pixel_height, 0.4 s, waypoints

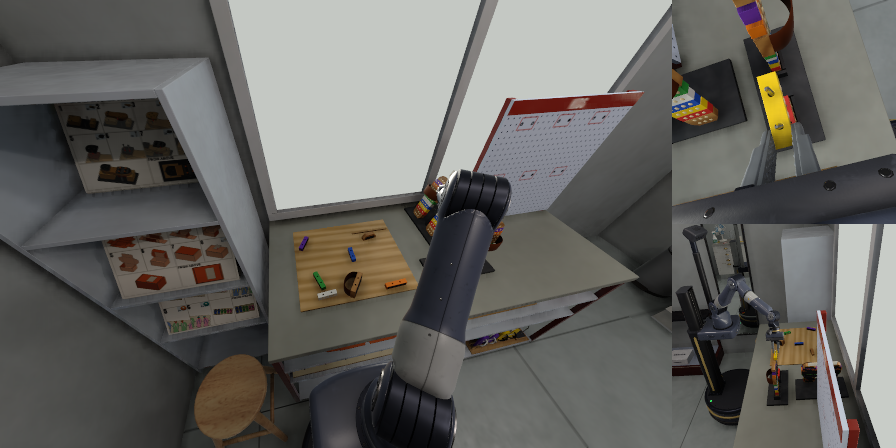R 448 621 600, 39 92 8, 21 0 -98, 19. Base. Head -12 43. Camera 843, 0 68 73, 100 0 0

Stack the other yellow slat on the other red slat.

R445247152500500500490
